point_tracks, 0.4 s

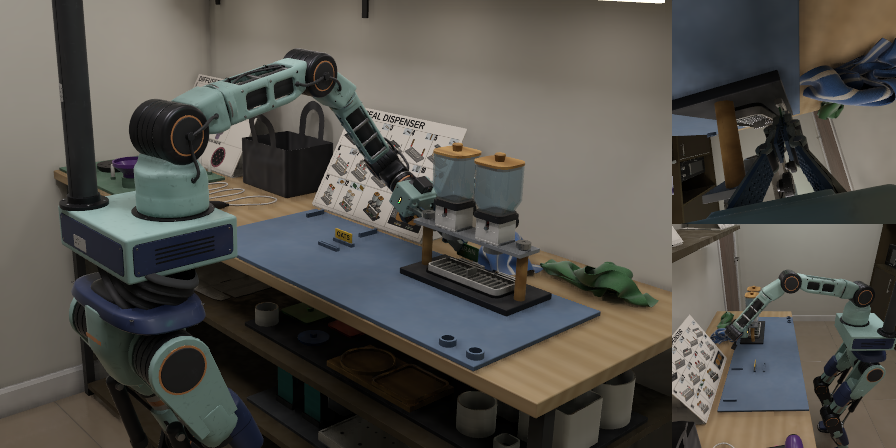R 266 38 1865, 56 66 -50, 77 -19 61, 2. Base. Camera 669, 1 -95 -30
0: (422.8, 204.7, 1.925)
1: (452.8, 241.2, 1.858)
2: (459.7, 239.2, 1.871)
base: (0.000, 0.000, 0.000)

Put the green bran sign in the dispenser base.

0: (423.5, 205.2, 1.923)
1: (453.9, 241.6, 1.856)
2: (460.2, 239.8, 1.868)
